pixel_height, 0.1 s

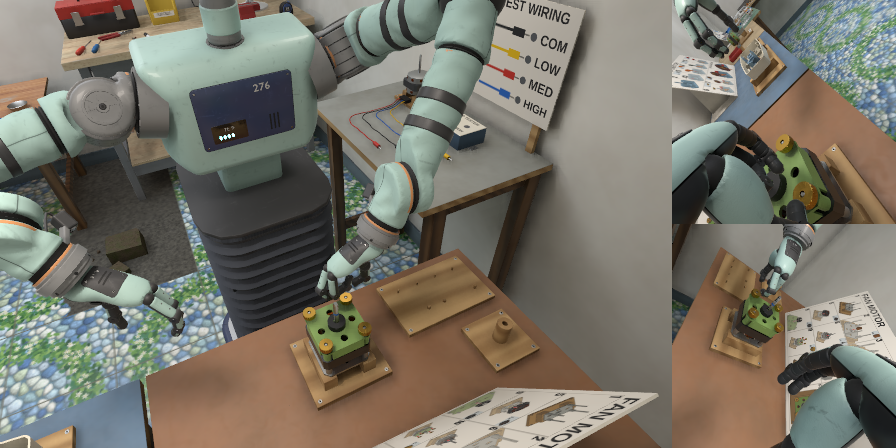R -274 452 324, 0 100 0, 100 0 -8, 65, tips 12 1 104, 20 78 105, 5 79 105. L -10 526 429, 0 100 0, 85 0 53, 17, tips 14 -19 91, 14 -60 91, 6 -36 62. Base. Camera 664, -3 66 75, 100 5 0

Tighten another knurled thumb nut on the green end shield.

R148323212500500500501t500500500i500501500m500500500 L345299118t500500500i500499500m500500500 B500500500
